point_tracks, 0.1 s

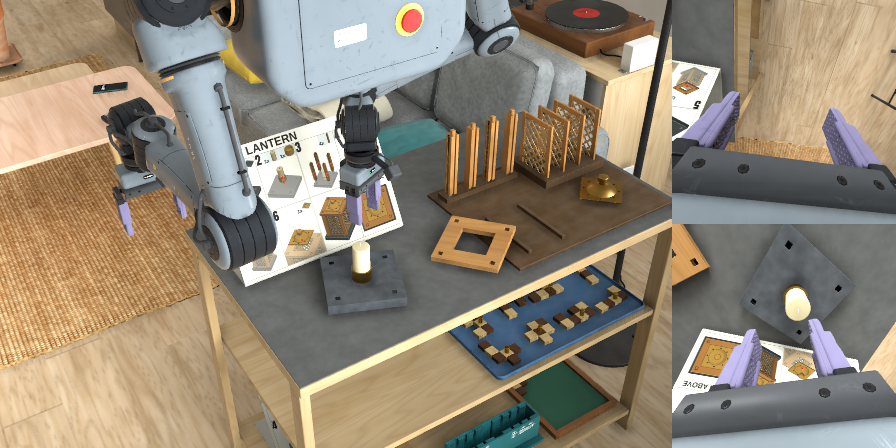R 60 -28 1664, 6 81 59, -60 50 -62, 54. L -344 -11 1510, 5 81 59, -87 32 -36, 94. Base. Camera 1966, -5 -81 -59
0: (360.9, 160.8, 1.593)
1: (373.6, 201.0, 1.687)
2: (353.2, 218.5, 1.641)
10: (141.8, 163.3, 1.440)
11: (125.0, 226.8, 1.489)
12: (182.5, 207.8, 1.531)
base: (0.000, 0.000, 0.000)

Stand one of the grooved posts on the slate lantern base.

0: (370.8, 151.0, 1.612)
1: (382.9, 191.8, 1.705)
2: (362.9, 207.8, 1.661)
10: (142.0, 163.2, 1.440)
11: (125.2, 226.8, 1.489)
12: (182.6, 207.7, 1.531)
